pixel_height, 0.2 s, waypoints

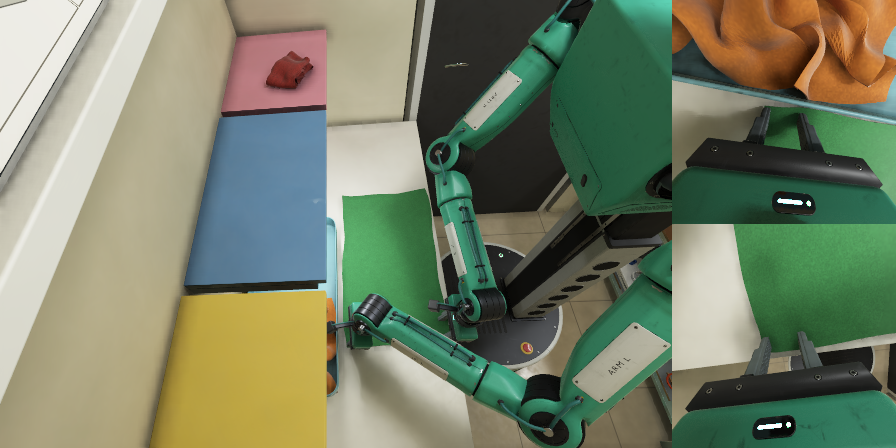R 222 1005 236, -24 97 -1, -3 0 100, 40. L -38 1005 221, -29 96 -1, -4 0 100, 40. Base. Camera 1027, -7 86 50, 100 8 0

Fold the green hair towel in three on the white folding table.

R443327015500500500500 L350334016
